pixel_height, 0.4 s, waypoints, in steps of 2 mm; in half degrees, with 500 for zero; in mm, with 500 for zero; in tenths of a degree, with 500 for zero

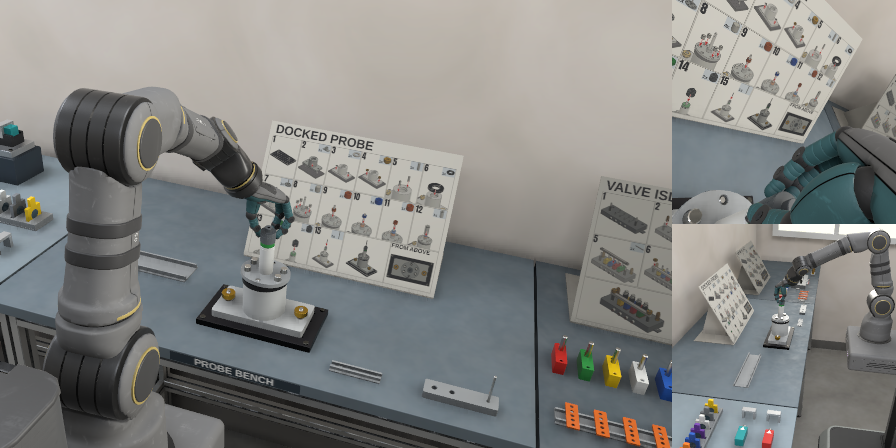R -69 554 952, 1 100 1, 86 -1 52, 12, tips 21 28 103, 19 51 104, 5 55 104. Base. Camera 1592, 5 48 87, 100 -9 0

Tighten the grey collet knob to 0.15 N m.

R266232519499491500488t493511496i500497499m500492497 B500500500
